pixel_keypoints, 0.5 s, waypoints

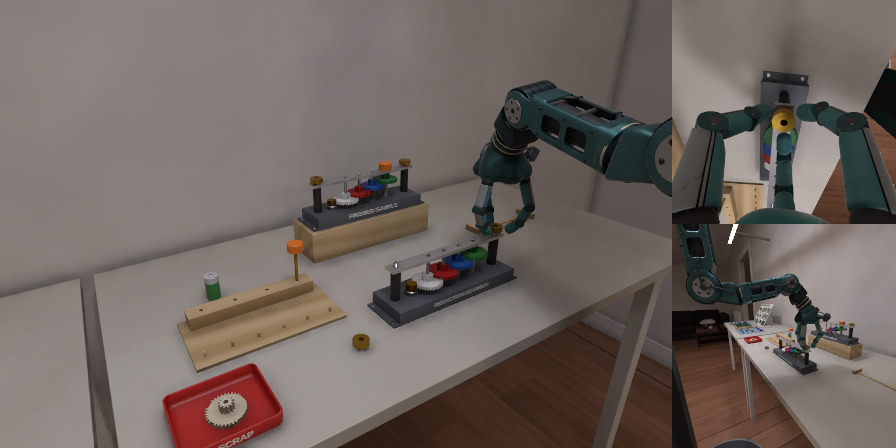R 303 0 842, 3 91 40, 11 40 -91, 34, tips 0 -26 152, 22 13 152, -22 13 152. Base. Camera 1257, -3 -92 -40

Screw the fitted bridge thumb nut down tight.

R665408500654495486659503515t500520493i478488489m522487489 B500500500
